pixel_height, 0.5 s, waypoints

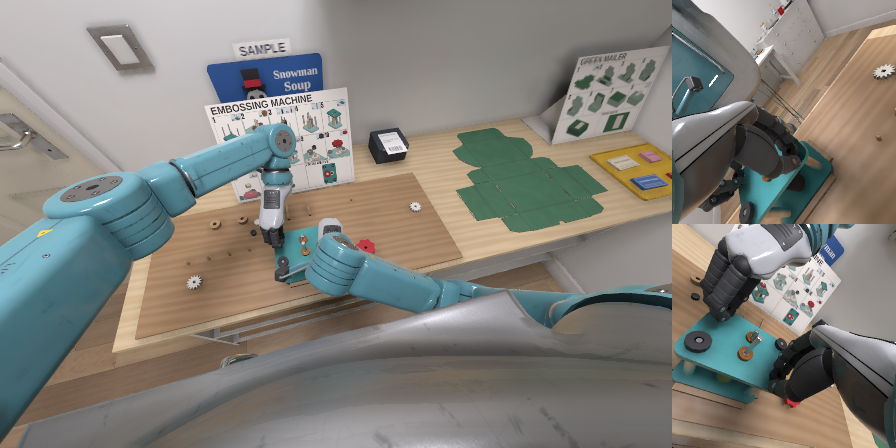R -17 487 236, -1 100 5, 2 -5 100, 18, tips 16 29 125, 24 62 125, 6 63 125. L -142 487 274, 1 100 -5, 2 5 100, 18, tips 16 -30 124, 23 -62 125, 7 -62 124. Base. Camera 623, 0 85 53, 100 0 0

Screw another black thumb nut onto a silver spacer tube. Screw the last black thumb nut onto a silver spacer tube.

R328249136500521499485t501510497i499496499m500498499 L278234136500521501485t499485496i499506498m499504498 B500500500
